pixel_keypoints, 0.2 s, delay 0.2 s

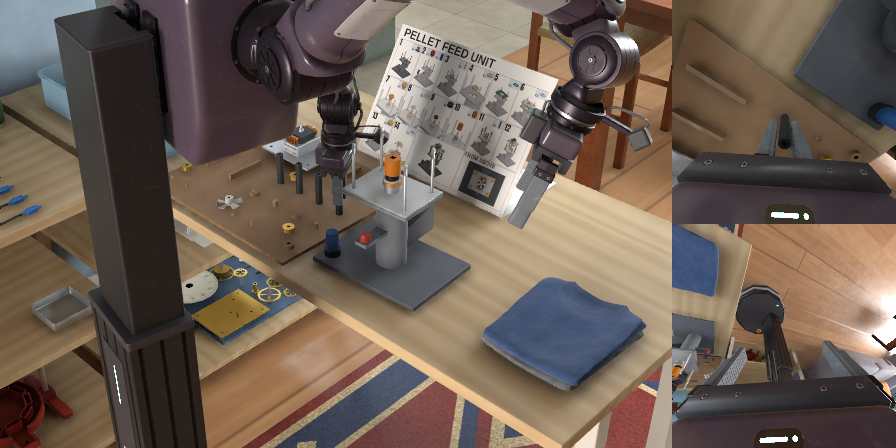R 243 -32 1324, -39 80 46, -25 39 -89, 110. L 7 -58 2090, 2 84 55, -26 53 -81, 18. Base. Camera 1914, -1 -83 -55

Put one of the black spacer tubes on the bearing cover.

R730346500 L502377498501459500504449496 B500500500
